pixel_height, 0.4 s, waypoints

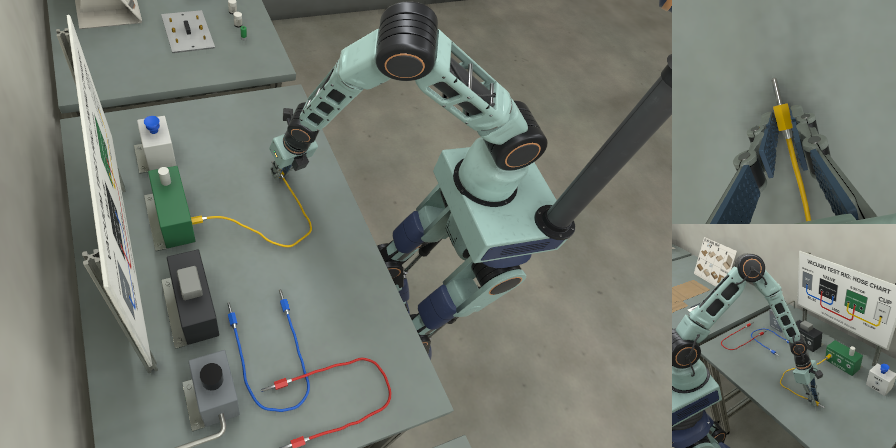R -14 1034 862, -18 94 29, 85 -1 53, 17. Camera 1061, 11 82 56, 99 -13 0

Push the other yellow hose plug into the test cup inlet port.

R274158059500476500483
